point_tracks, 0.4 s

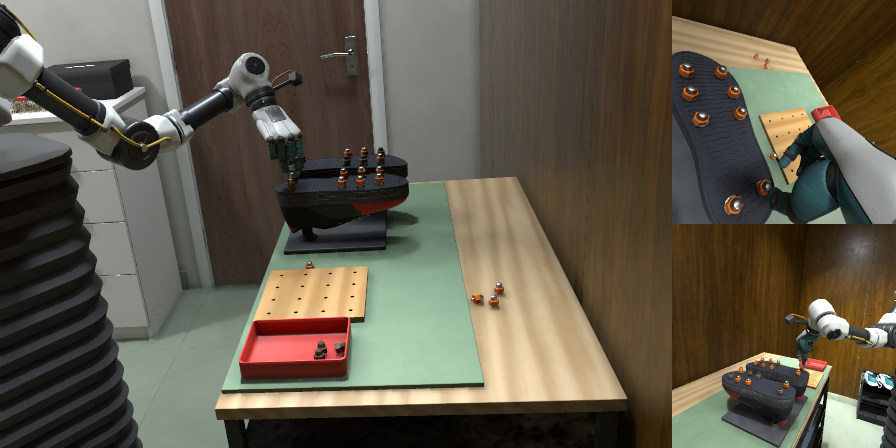R -97 -117 1465, 9 92 39, 56 27 -78, 14, tips 14 26 124, 15 67 125, 7 44 69, -10 40 62, -22 40 56. Base. Camera 1439, -9 -92 -38
0: (283.2, 113.4, 1.418)
1: (285.8, 166.8, 1.478)
2: (293.8, 170.1, 1.451)
3: (0.014, 0.026, 0.124)
4: (0.015, 0.067, 0.125)
5: (0.007, 0.044, 0.069)
6: (-0.010, 0.040, 0.062)
7: (-0.022, 0.040, 0.056)
base: (0.000, 0.000, 0.000)

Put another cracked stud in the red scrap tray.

0: (299.4, 111.7, 1.366)
1: (301.5, 167.3, 1.424)
2: (310.0, 170.5, 1.400)
3: (0.015, 0.027, 0.124)
4: (0.016, 0.066, 0.125)
5: (0.007, 0.043, 0.073)
6: (-0.010, 0.040, 0.065)
7: (-0.021, 0.039, 0.059)
